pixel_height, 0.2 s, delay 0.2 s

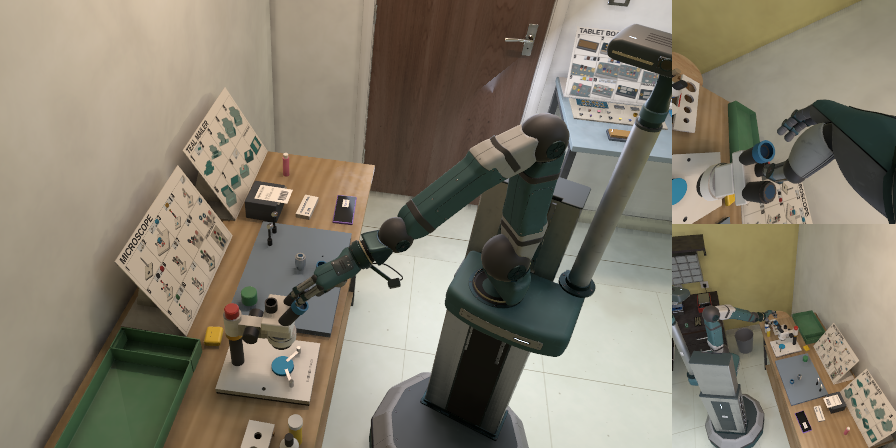R -23 977 868, -53 84 14, -71 -34 -62, 50, tips 15 14 124, 24 79 125, 6 79 125. Base. Camera 1321, 2 66 75, 100 -4 0

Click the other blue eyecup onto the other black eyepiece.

R321261374493526472501t500499500i500500500m500501500 B500500500
